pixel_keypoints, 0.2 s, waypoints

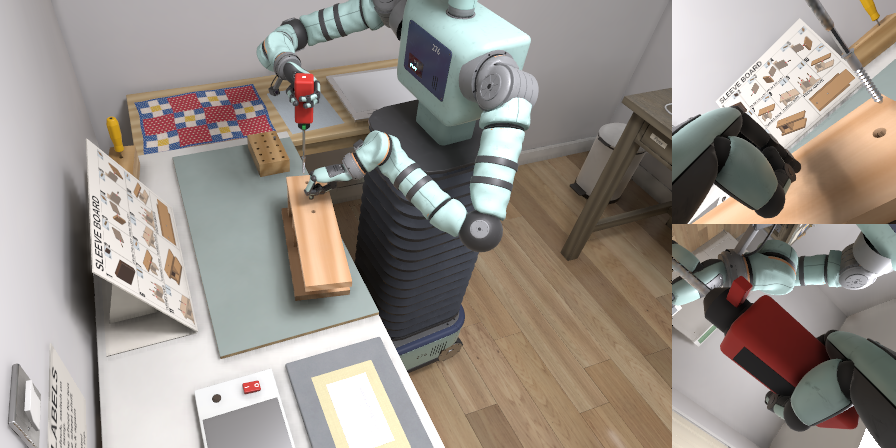R -80 -265 1151, -17 74 -65, 98 11 -13, 5, tips 14 32 101, 17 54 102, 4 44 95. L -56 -66 1266, -41 67 62, 86 5 51, 0, tips 18 -37 68, 15 -40 105, 5 -37 62. Base. Camera 1867, 5 -71 -70

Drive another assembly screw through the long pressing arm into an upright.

R476279499461325499469325499t502524488i499482494m500498499 L497406504480461503473460503t500500500i500500500m500500500 B500500500
